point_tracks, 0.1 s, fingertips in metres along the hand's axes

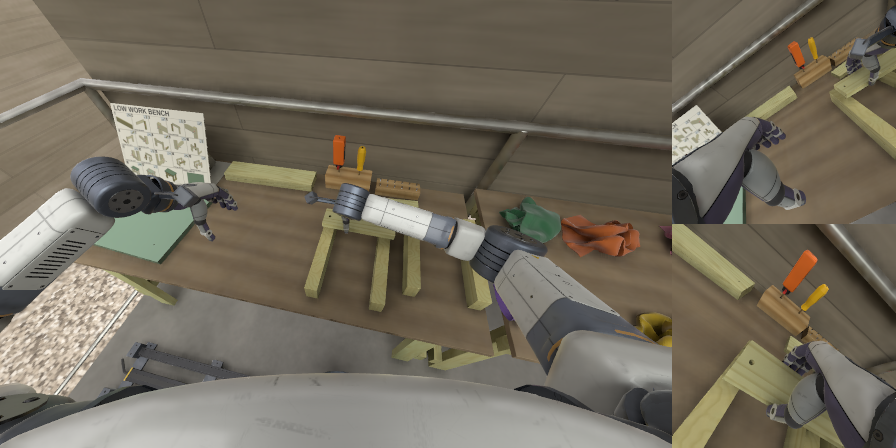R 40 -11 727, -1 62 79, 20 -77 61, 57, tips 15 11 125, 21 83 125, 4 84 125, -12 84 121, -28 78 109. L -279 -9 550, 11 64 76, -22 76 -61, 82, tips 15 2 124, 21 -95 126, 4 -95 126, -12 -96 122, -28 -95 107. Base. Head 0 52. Camera 684, 0 -62 -79
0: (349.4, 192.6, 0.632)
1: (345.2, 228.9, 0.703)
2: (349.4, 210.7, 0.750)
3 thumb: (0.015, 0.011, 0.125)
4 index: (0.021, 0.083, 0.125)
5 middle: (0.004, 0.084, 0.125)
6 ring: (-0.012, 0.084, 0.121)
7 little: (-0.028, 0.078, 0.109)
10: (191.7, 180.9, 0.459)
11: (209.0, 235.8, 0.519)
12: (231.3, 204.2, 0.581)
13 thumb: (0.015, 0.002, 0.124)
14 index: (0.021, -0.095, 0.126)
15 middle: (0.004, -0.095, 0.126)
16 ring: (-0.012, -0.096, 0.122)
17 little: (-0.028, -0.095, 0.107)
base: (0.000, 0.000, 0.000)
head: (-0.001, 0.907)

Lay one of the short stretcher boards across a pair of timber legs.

0: (348.5, 196.6, 0.643)
1: (345.2, 230.1, 0.719)
2: (348.5, 215.5, 0.757)
3 thumb: (0.018, 0.061, 0.107)
4 index: (0.021, 0.053, 0.119)
5 middle: (0.005, 0.064, 0.121)
6 ring: (-0.012, 0.076, 0.121)
10: (193.8, 184.2, 0.456)
11: (205.8, 238.1, 0.519)
12: (229.7, 206.4, 0.581)
17 little: (-0.028, -0.097, 0.106)
base: (0.000, 0.000, -0.001)
head: (-0.003, 0.907)
